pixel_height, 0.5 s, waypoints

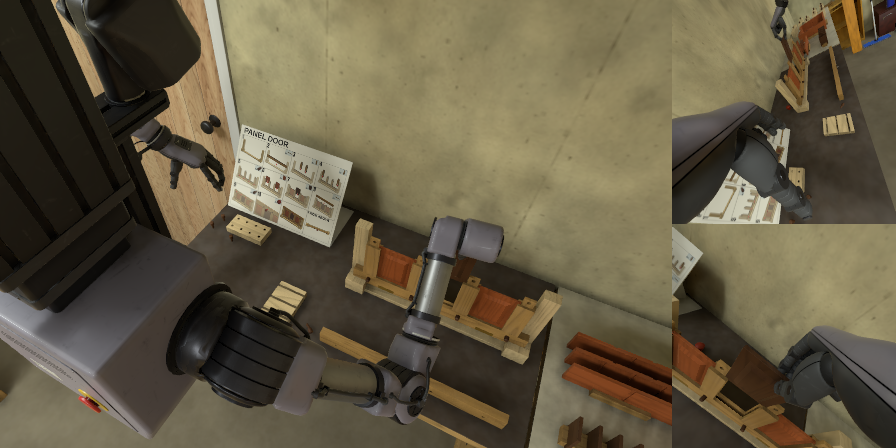R 323 807 639, 3 100 8, 36 -9 93, 0, tips 14 39 123, 21 54 123, 5 53 124, -12 43 56, -28 40 51. L -341 767 815, -1 100 0, -100 -1 -5, 96, tips 15 12 123, 26 -105 124, 5 -106 125, -16 -106 122, -40 -102 103. Base. Camera 1141, 2 74 67, 100 -2 0

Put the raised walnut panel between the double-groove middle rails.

R462249330493500503500t504532484i499484492m500485491r500500500l500500500 L196184374500501500500 B500501500
